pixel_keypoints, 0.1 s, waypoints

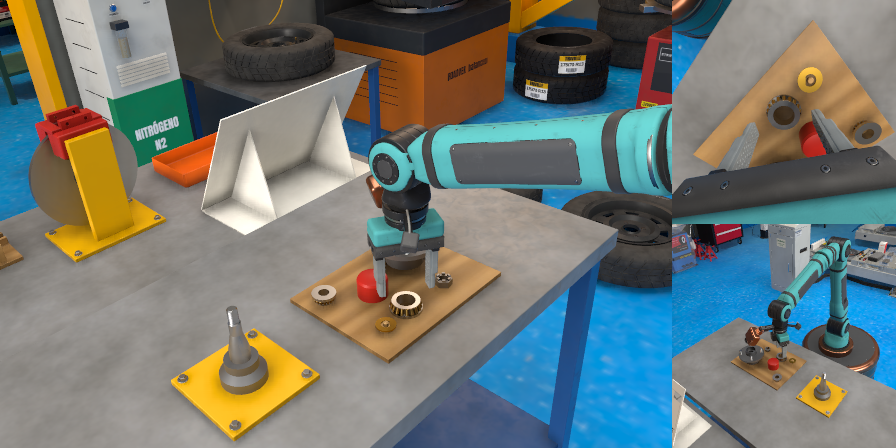R 113 96 1044, 6 86 51, -98 16 -15, 72. Camera 689, -7 -86 -51

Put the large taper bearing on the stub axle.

R568494502595581502541596502
